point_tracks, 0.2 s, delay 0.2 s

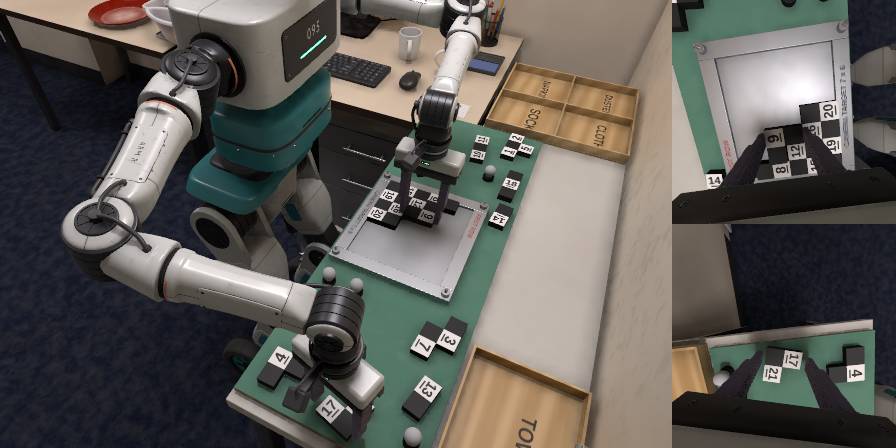R 2 291 750, 1 69 72, -74 -48 48, 78. L 184 -27 1048, 1 69 72, -89 -33 32, 67. Base. Camera 788, -1 -69 -72
0: (335.8, 373.2, 0.663)
1: (360.5, 430.8, 0.726)
2: (314.2, 389.2, 0.773)
10: (426.7, 167.8, 0.962)
11: (400.9, 204.3, 1.062)
12: (438.5, 216.9, 1.034)
base: (0.000, 0.000, 0.000)

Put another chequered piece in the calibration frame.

0: (335.8, 373.4, 0.663)
1: (360.4, 431.0, 0.726)
2: (314.1, 389.4, 0.773)
10: (425.6, 168.0, 0.966)
11: (401.1, 204.7, 1.066)
12: (436.2, 216.5, 1.040)
